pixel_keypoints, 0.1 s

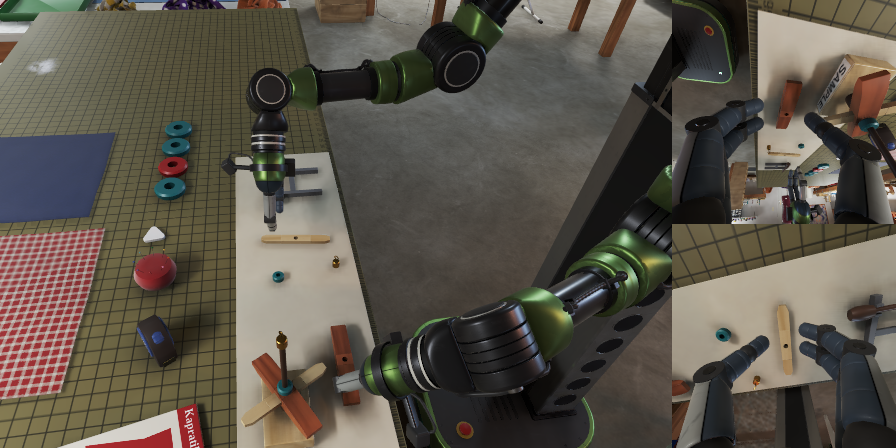R -123 -17 930, -4 71 70, -4 -70 71, 32, tips 0 -25 145, 12 24 146, -12 24 146. L 51 219 665, -20 40 89, -96 9 -26, 44, tips 0 31 145, 12 -30 147, -12 -30 147. Base. Camera 712, 4 -72 -70

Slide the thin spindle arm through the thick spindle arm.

R434428524437514520438484523t500500500i500500500m500500500 L545717555500743545544729545t500500500i500500500m500500500 B500500500
